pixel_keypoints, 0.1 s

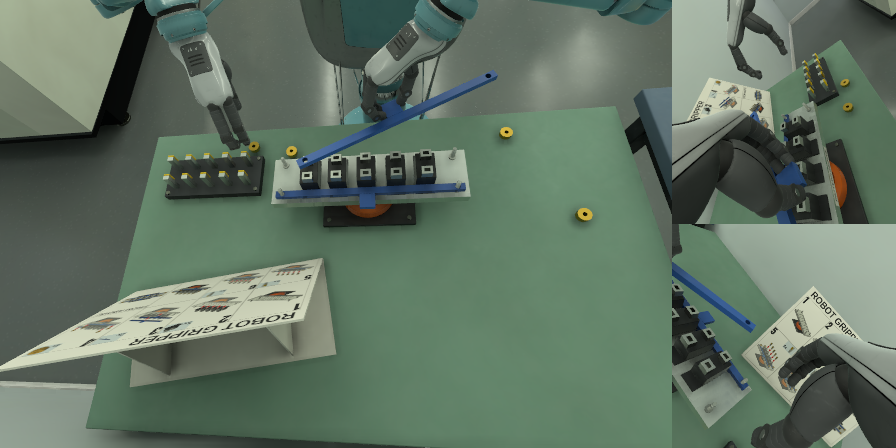R -165 -174 561, 12 36 92, 23 89 -38, 63, tips 15 8 125, 21 86 126, 4 86 126. L 91 -202 560, 14 37 92, 91 -41 3, 24, tips 14 -27 124, 20 -66 125, 4 -66 125. Base. Camera 678, -13 -36 -92

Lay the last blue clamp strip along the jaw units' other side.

R367260500399316502405377498t500500500i500500500m500500500 L536239547546323535530331539t502469488i501522492m501513494 B500500500
